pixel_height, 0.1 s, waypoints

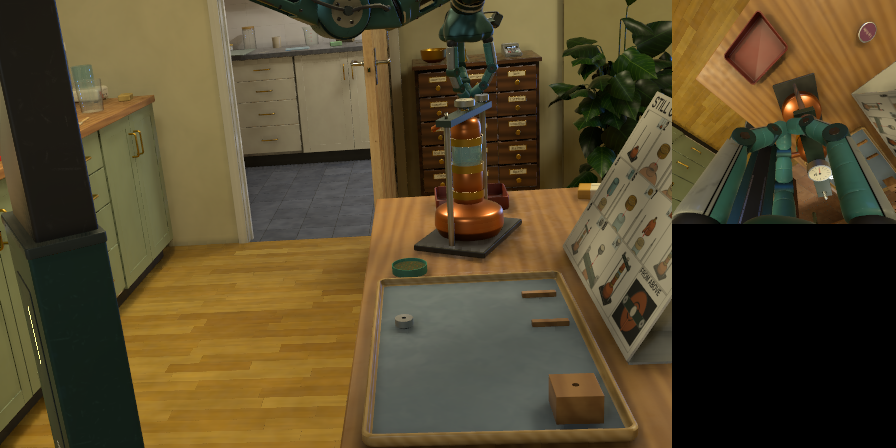R 231 222 1458, 0 100 1, 20 1 -98, 0, tips 0 -3 152, 10 6 150, -8 5 154. Base. Camera 484, -3 30 95, 100 9 0

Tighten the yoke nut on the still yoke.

R468092259498534501500t500499501i501500502m504498498
